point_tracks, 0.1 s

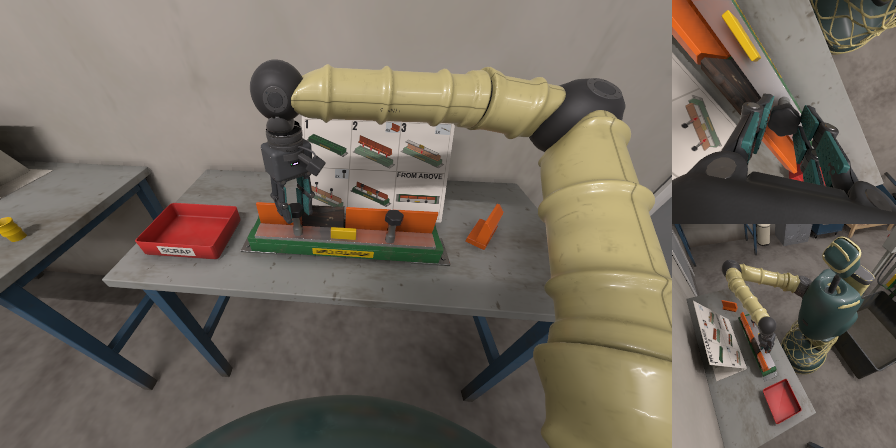R -92 -38 549, -1 74 67, -80 39 -44, 38. Camera 1285, 0 -75 -67
0: (286.6, 155.6, 0.469)
1: (304.6, 201.2, 0.562)
2: (281.7, 210.7, 0.537)

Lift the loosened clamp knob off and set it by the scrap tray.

0: (286.6, 154.6, 0.467)
1: (296.8, 203.1, 0.553)
2: (290.6, 207.6, 0.540)
